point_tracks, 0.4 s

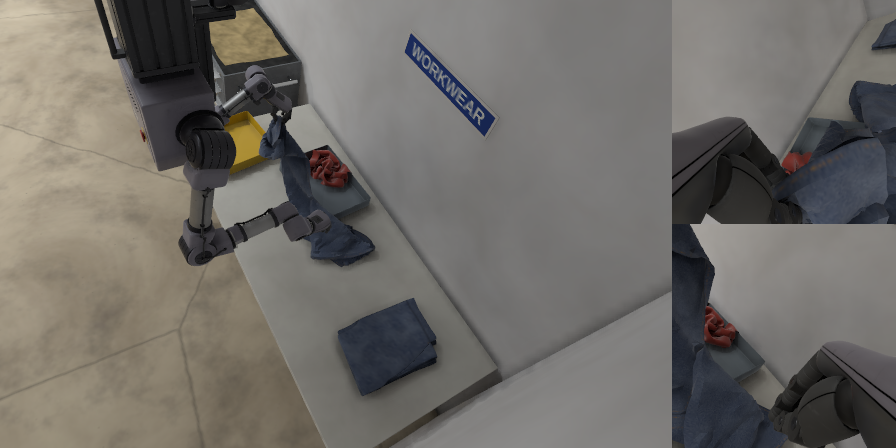R -74 12 1609, 1 40 92, 64 -71 30, 0, tips 13 48 123, 21 52 126, 5 52 126, -11 51 122, -29 52 109. L -229 -424 1748, -16 56 81, -99 -10 -12, 3, tips 14 -31 125, 21 -49 125, 5 -49 127, -11 -47 122, -28 -48 109. Base. Camera 2415, 16 -56 -81
0: (314.1, 213.0, 1.499)
1: (314.2, 228.0, 1.606)
2: (317.6, 224.3, 1.612)
3: (0.013, 0.048, 0.123)
4: (0.021, 0.052, 0.126)
5: (0.005, 0.052, 0.126)
6: (-0.011, 0.051, 0.122)
7: (-0.029, 0.052, 0.109)
10: (281.7, 98.6, 1.651)
11: (277.5, 121.3, 1.747)
12: (282.9, 122.0, 1.750)
13: (0.014, -0.031, 0.125)
14: (0.021, -0.049, 0.125)
15: (0.005, -0.049, 0.127)
16: (-0.011, -0.047, 0.122)
17: (-0.028, -0.048, 0.109)
base: (0.000, 0.000, 0.000)

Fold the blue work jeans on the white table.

0: (314.2, 212.4, 1.496)
1: (314.3, 227.4, 1.604)
2: (317.7, 223.7, 1.609)
3: (0.017, 0.062, 0.117)
4: (0.020, 0.041, 0.121)
5: (0.005, 0.045, 0.123)
10: (281.8, 97.6, 1.647)
11: (277.8, 120.4, 1.744)
12: (282.6, 121.0, 1.746)
13: (0.019, -0.071, 0.106)
14: (0.019, -0.028, 0.115)
15: (0.005, -0.036, 0.119)
16: (-0.011, -0.042, 0.119)
17: (-0.028, -0.049, 0.109)
